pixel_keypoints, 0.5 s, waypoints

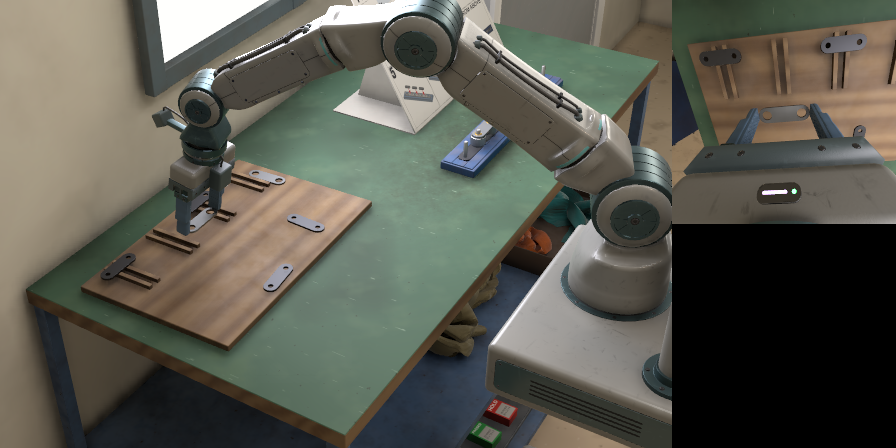R -220 -16 1699, -13 76 64, 52 -50 70, 74. Base. Camera 1058, -2 -82 -58

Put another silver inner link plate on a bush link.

R472334559450438559477404553 B500500500
